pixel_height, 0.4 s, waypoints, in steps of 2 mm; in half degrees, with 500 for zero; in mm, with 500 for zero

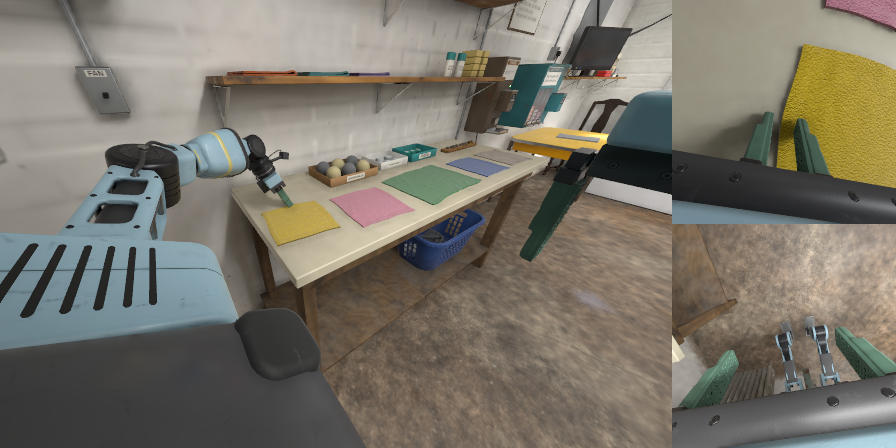R 215 127 110, 0 100 0, 57 0 -82, 110. L -170 365 703, 42 90 12, 47 -10 -88, 24. Camera 1245, 0 55 84, 100 0 0

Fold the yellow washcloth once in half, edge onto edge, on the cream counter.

L288202437500500500500
